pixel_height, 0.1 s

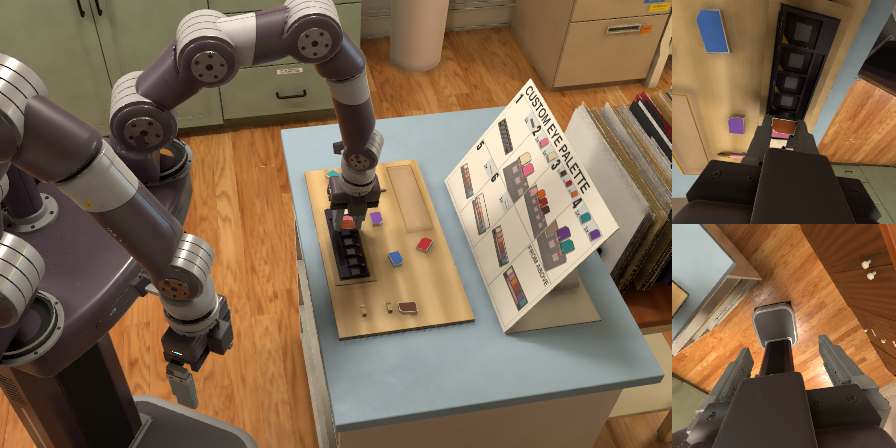R -181 907 578, 0 100 0, -36 0 -93, 94. L 27 1106 1057, -12 99 12, -98 -10 -18, 33. Base. Camera 1153, 0 73 69, 100 0 0

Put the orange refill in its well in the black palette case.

R204368246500500500500 L346221044500500500467 B500500500
